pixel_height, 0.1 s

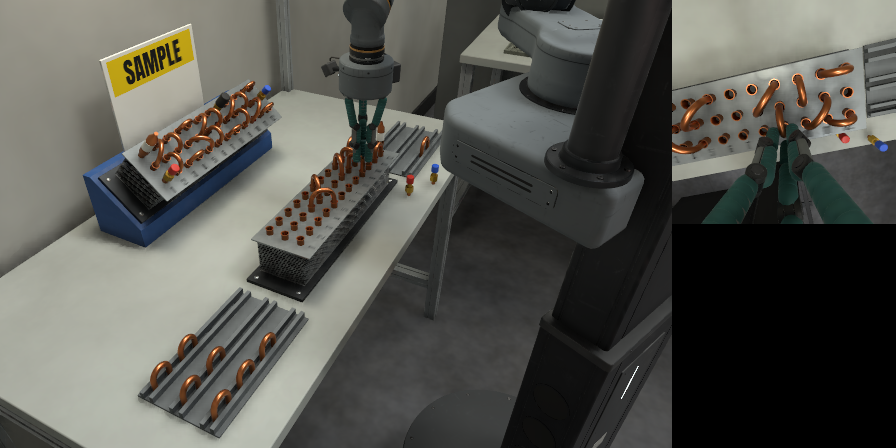R 53 537 962, -1 100 1, -5 -1 100, 12. Base. Camera 678, 0 60 80, 100 0 0

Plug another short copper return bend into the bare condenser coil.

R361155137500500500488 B500500500
